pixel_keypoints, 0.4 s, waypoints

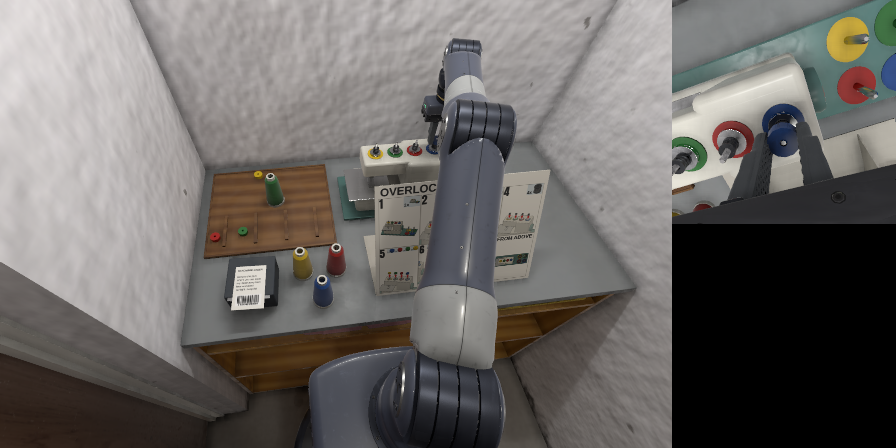R 277 -233 903, 0 59 80, 100 -7 4, 25. Base. Head -7 54. Camera 818, 0 -59 -81

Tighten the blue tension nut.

R611313501591377492606366510 B500500500 E500500
